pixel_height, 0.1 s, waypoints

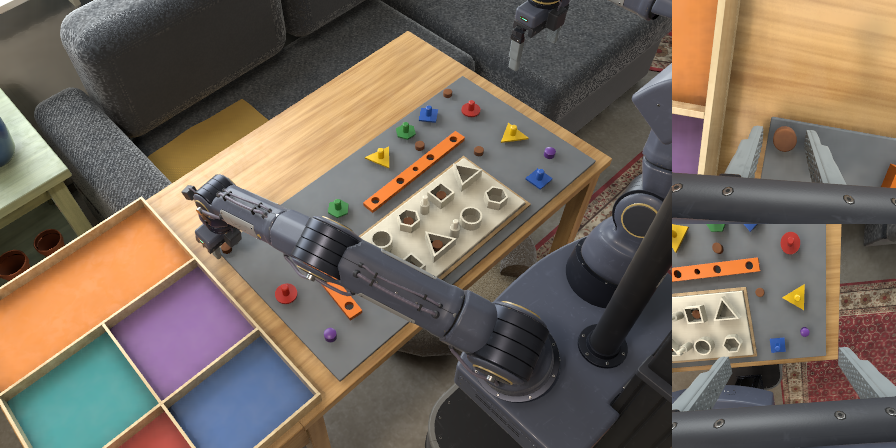R 343 911 1081, 0 100 0, 76 0 65, 110. L -339 1208 826, -14 98 14, 69 0 72, 42. Base. Camera 1233, -6 81 59, 100 7 0

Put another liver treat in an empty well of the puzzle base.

R533049322500500500500 L225245026499500500478 B500499500
